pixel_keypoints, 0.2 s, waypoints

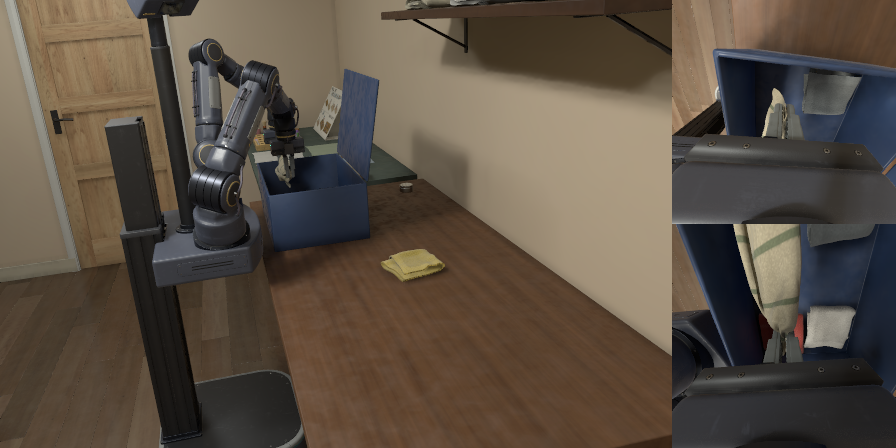R -157 -172 2051, 8 94 33, 97 -15 18, 6. L -205 -239 2251, 8 94 33, 97 -15 18, 5. Base. Camera 711, -8 -94 -33

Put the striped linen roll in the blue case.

R452402510454453511458451510 L444384510448431509445431510 B500500500
